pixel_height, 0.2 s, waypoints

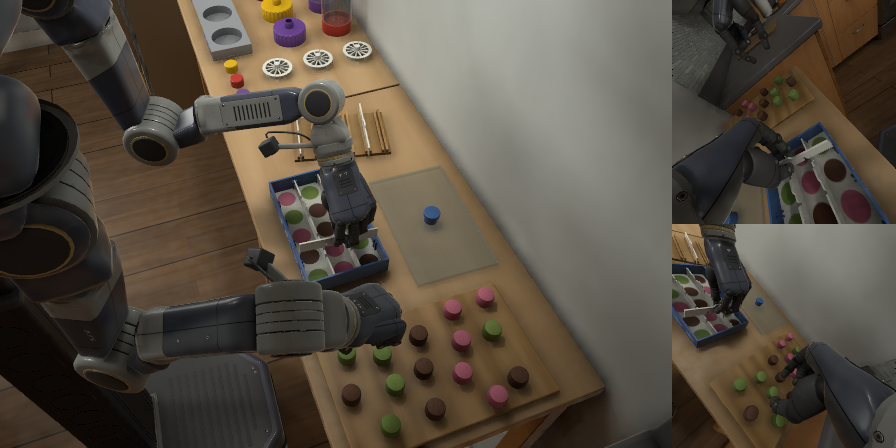R 33 688 341, 0 100 0, 77 0 64, 18, tips 15 24 124, 15 70 125, 6 43 74, -10 40 66, -21 39 60. L 7 778 575, 0 100 -1, -38 1 93, 1, tips 15 -38 125, 24 -53 126, 6 -55 125, -10 -40 64, -22 -39 58. Base. Camera 852, 0 79 61, 100 0 0

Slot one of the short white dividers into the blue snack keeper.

R359335163500500500499t500500500i500500500m500500499r500500499l500500500 L340236073499495500499t500499499i500502499m500501500r500500500l500500500 B500500500
